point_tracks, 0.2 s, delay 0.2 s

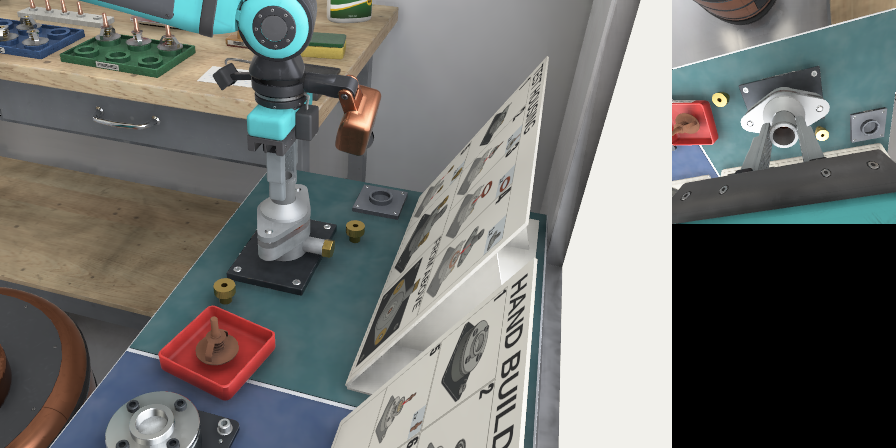R -71 -55 856, -2 82 57, 29 -54 79, 31. Camera 569, 3 -82 -57
0: (279.9, 98.8, 0.787)
1: (275.2, 191.7, 0.836)
2: (288.8, 172.8, 0.876)

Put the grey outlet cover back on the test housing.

0: (279.9, 105.6, 0.793)
1: (279.6, 191.4, 0.854)
2: (284.9, 184.0, 0.870)
